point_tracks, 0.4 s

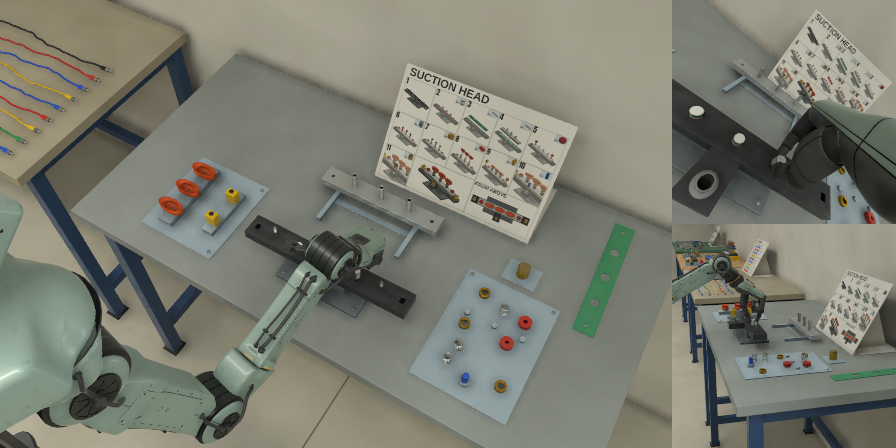R 44 96 1444, 3 58 81, 53 -70 48, 4, tips 19 38 148, 21 70 150, 8 54 76, -13 52 67. Base. Camera 1326, -4 -59 -81
0: (354.8, 235.9, 1.347)
1: (352.3, 271.3, 1.438)
2: (358.1, 263.2, 1.450)
3: (0.019, 0.038, 0.148)
4: (0.021, 0.070, 0.150)
5: (0.008, 0.054, 0.076)
6: (-0.013, 0.052, 0.067)
base: (0.000, 0.000, 0.000)

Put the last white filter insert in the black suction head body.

0: (354.7, 238.5, 1.354)
1: (352.9, 272.8, 1.446)
2: (357.6, 266.1, 1.456)
3: (0.021, 0.051, 0.144)
4: (0.023, 0.058, 0.146)
5: (0.008, 0.053, 0.077)
